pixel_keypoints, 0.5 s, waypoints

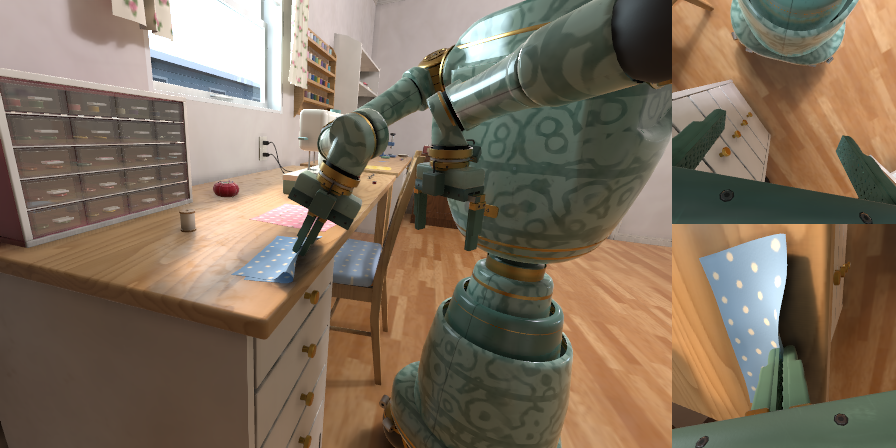R -60 40 553, -46 84 30, 88 48 1, 2. L 196 15 576, 4 94 34, 48 28 -83, 110. Camera 983, 6 -96 -28

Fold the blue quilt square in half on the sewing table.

R501441496458521496483541497 L611413500
